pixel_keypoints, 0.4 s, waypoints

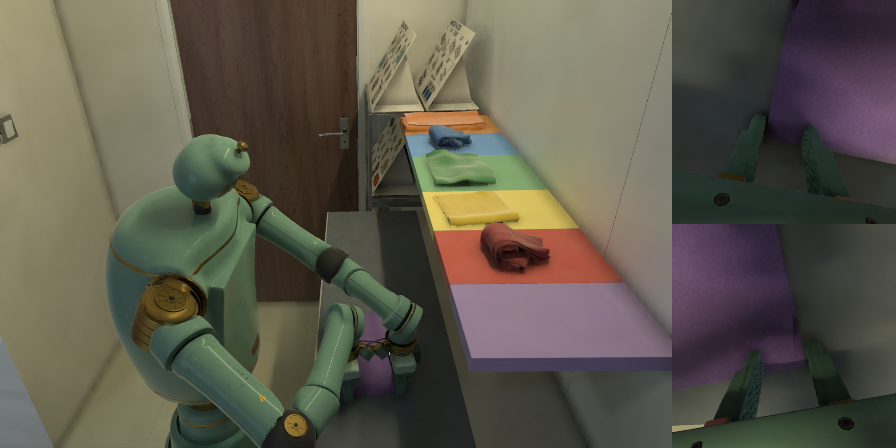R 26 388 1156, 4 85 52, 10 51 -85, 38. L 147 378 1165, 2 86 51, -12 -51 85, 34. Base. Camera 1767, -3 -87 -49

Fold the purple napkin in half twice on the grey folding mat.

R507688506509730502511755511 L563680506558724503562746510 B500500500
